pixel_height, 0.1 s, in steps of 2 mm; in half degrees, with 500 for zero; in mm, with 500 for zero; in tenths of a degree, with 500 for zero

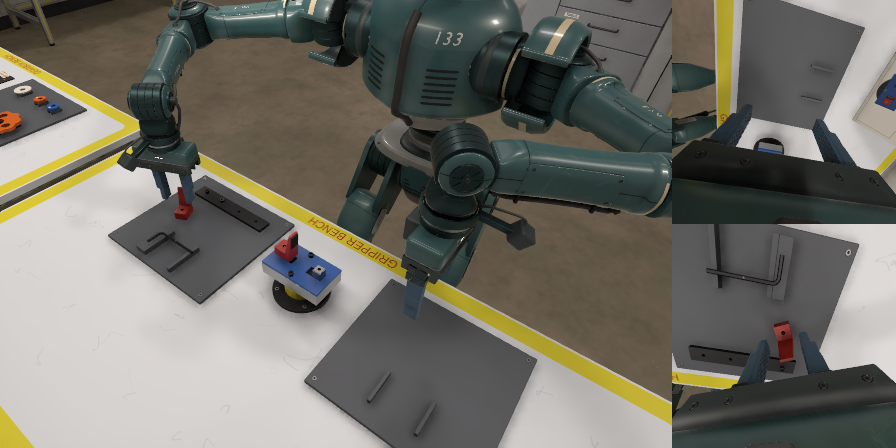R -311 593 715, 0 100 0, -97 0 23, 42. L 139 478 389, 0 100 -1, -59 -1 -81, 85. Base. Camera 1459, 2 68 73, 100 -3 0

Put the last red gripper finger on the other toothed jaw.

R177195431500500501500 L428285491
